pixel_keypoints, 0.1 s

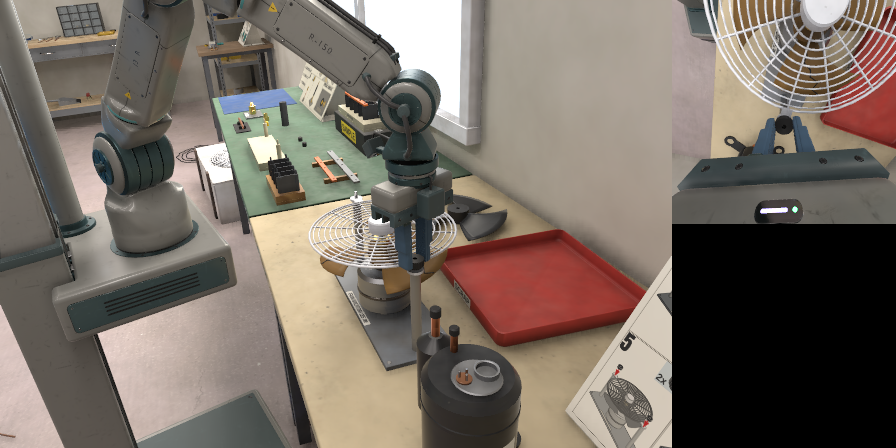R 113 46 753, 9 89 44, 80 -33 50, 24. Camera 560, -8 -89 -44

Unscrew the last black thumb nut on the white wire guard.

R574431500561558495591536505
